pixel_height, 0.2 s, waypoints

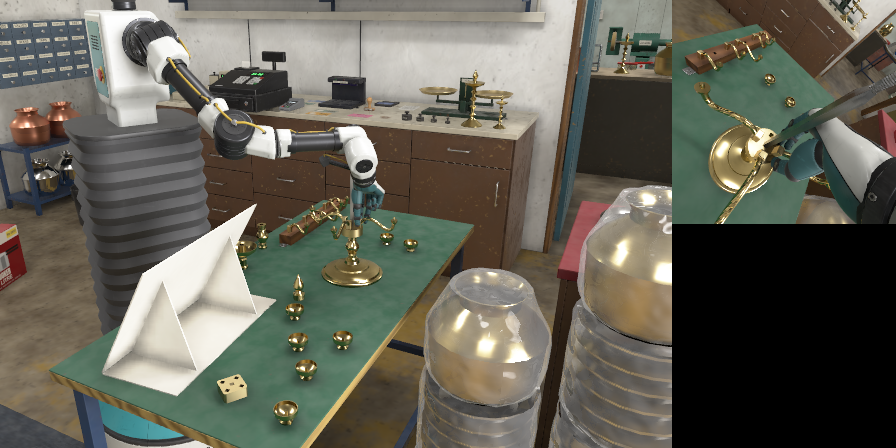R 63 569 1471, -8 99 -7, 32 9 94, 20, tips 16 28 125, 21 63 125, 4 64 125, -9 38 59, -21 38 54. Base. Camera 740, 0 37 93, 100 1 0

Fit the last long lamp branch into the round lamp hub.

R369200225499500501501t500499500i500500500m500500500r500500501l500501502 B500499500
